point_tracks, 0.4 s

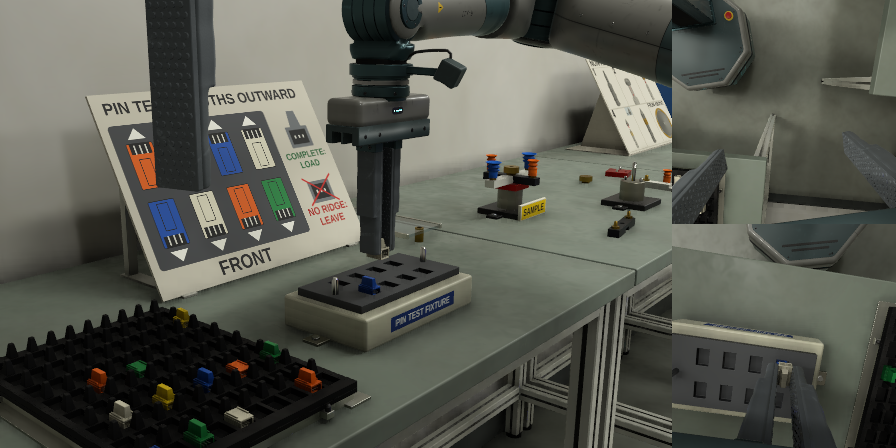R 48 20 906, -1 97 24, -66 17 -73, 14. L -101 -13 290, 0 97 25, -46 22 -86, 128. Base. Camera 344, 0 -97 -24
0: (378.6, 136.4, 0.877)
1: (385.5, 237.5, 0.918)
2: (367.0, 243.0, 0.893)
10: (31.0, -165.2, 0.261)
11: (-132.0, 235.5, 0.227)
12: (187.7, 158.9, 0.354)
base: (0.000, 0.000, 0.000)

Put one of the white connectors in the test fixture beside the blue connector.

0: (390.8, 152.9, 0.917)
1: (395.9, 249.2, 0.957)
2: (381.6, 254.1, 0.936)
10: (31.9, -165.2, 0.261)
11: (-130.8, 234.5, 0.227)
12: (188.1, 158.6, 0.354)
